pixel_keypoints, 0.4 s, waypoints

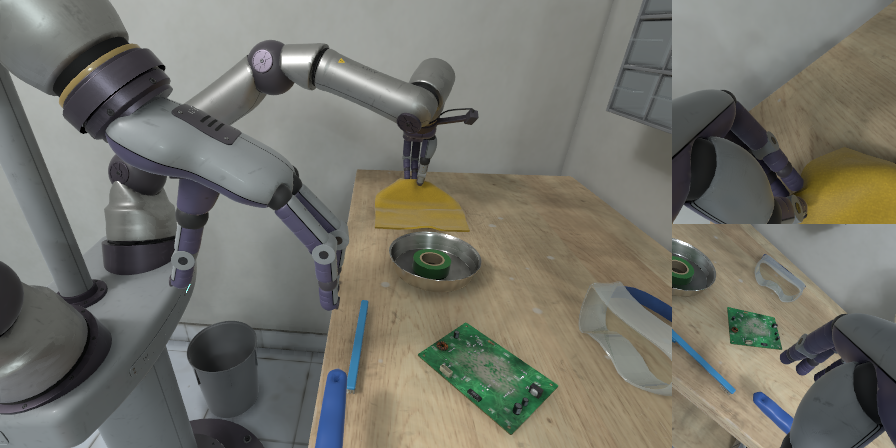R -70 42 312, 0 88 47, 100 -1 2, 106, tips 16 -12 136, 28 115 137, 6 116 138, -18 116 134. L 199 -113 863, 0 88 47, -10 47 -88, 3, tips 17 -35 137, 23 -56 138, 5 -53 138, -12 -53 134. Camera 372, 0 -88 -47

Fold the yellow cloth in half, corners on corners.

R400364499346573500491570499 L591344436584427443583423437t503472490i499514494m500509495r500500500
